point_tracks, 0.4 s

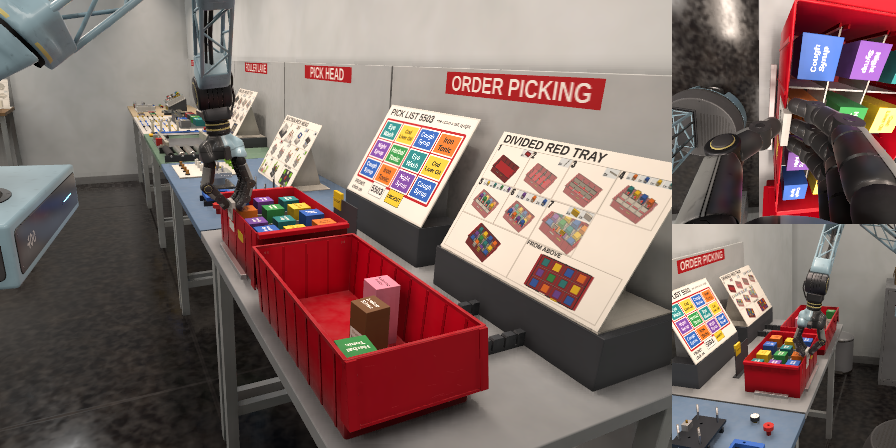R -278 -62 1287, 8 93 36, 89 -23 40, 9, tips 0 -16 175, 30 14 178, 0 16 178, -30 14 178. Base. Camera 508, 2 -95 -31
0: (221.7, 154.5, 1.244)
1: (224.0, 200.4, 1.281)
2: (234.6, 198.1, 1.293)
3: (0.000, -0.016, 0.175)
4: (0.030, 0.014, 0.178)
5: (0.000, 0.016, 0.178)
6: (-0.030, 0.014, 0.178)
base: (0.000, 0.000, 0.000)

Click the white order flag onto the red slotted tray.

0: (221.6, 151.7, 1.241)
1: (224.4, 197.8, 1.279)
2: (234.0, 195.7, 1.289)
3: (0.000, -0.015, 0.175)
4: (0.030, 0.012, 0.177)
5: (0.000, 0.014, 0.177)
6: (-0.030, 0.013, 0.177)
